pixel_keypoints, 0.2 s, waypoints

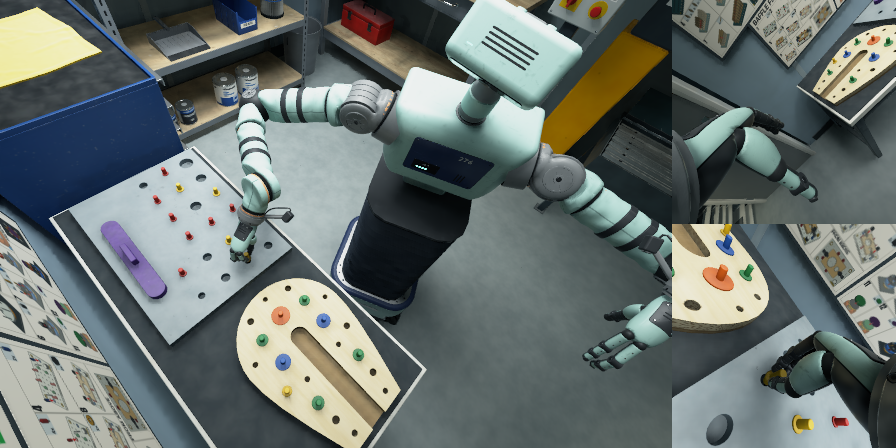R -234 83 795, -13 53 84, -52 69 -51, 5, tips 12 28 105, 19 46 106, 3 45 105. L 446 190 511, -13 53 84, 71 -55 45, 81, tips 13 10 103, 18 -89 104, 3 -90 105. Base. Camera 794, 13 -53 -84

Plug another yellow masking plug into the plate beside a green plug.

R403506479411539479407546484t501507498i499494498m500499499 L838638500 B500500500
